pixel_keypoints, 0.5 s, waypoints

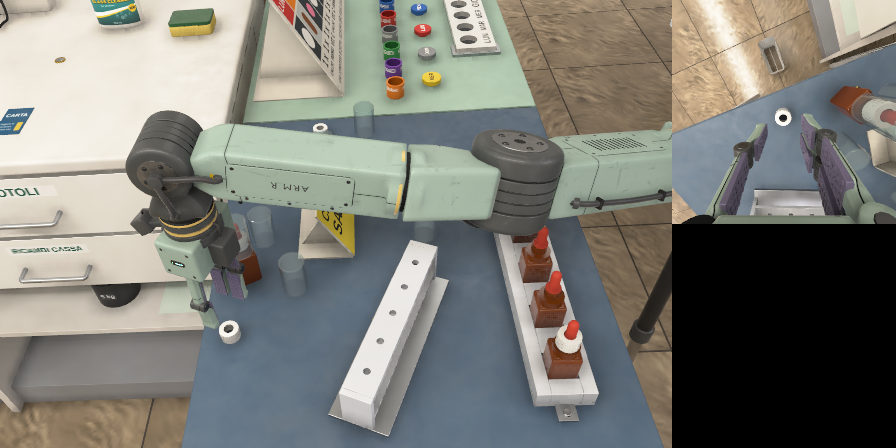R -153 100 811, 8 70 71, 38 -68 63, 42. Base. Camera 715, -8 -70 -71

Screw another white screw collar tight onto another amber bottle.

R373564555383677549403623548
